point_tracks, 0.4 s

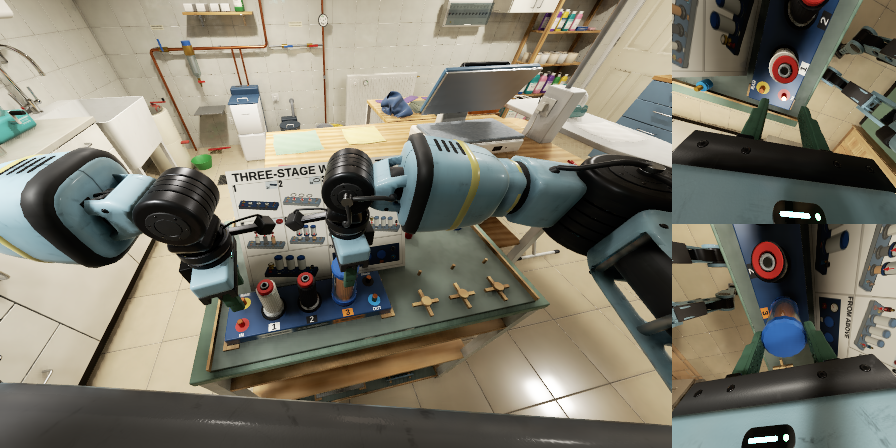R 18 89 455, 0 71 71, -22 -69 69, 55. L -183 126 412, 0 71 71, 32 67 -67, 42. Base. Head 3 45. Camera 1395, 0 -71 -71
0: (345.8, 225.4, 0.371)
1: (348.7, 282.7, 0.430)
2: (339.6, 252.4, 0.481)
10: (210.0, 251.1, 0.327)
11: (236.2, 306.9, 0.392)
12: (235.4, 277.4, 0.433)
base: (0.000, 0.000, 0.000)
head: (0.052, 0.784)

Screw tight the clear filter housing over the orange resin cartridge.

0: (346.4, 225.3, 0.370)
1: (335.0, 278.6, 0.435)
2: (353.0, 255.9, 0.474)
10: (209.9, 251.3, 0.327)
11: (236.1, 307.1, 0.391)
12: (235.4, 277.5, 0.433)
